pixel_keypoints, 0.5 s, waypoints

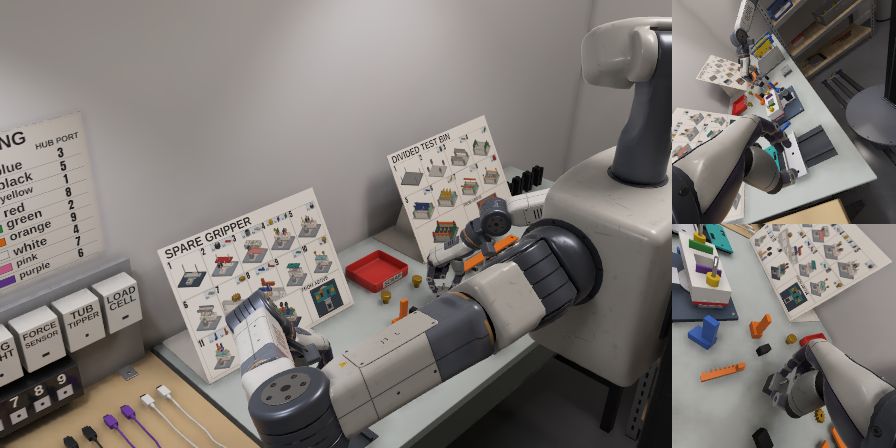R 253 154 1749, 0 87 50, -99 -6 11, 12, tips 15 26 124, 15 63 125, 7 44 70, -10 40 62, -21 40 56. L -45 283 1297, 0 87 50, -66 38 -65, 31, tips 14 -24 125, 24 -70 125, 7 -70 125, -10 -40 66, -22 -39 60. Base. Camera 1059, 0 -87 -50

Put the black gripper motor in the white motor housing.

R593522431594592432586589434t502521494i503479492m500500495r500500496l500501497 L472658500463750499484725502t500501500i500500500m500500500r500500500l500500500 B500500500
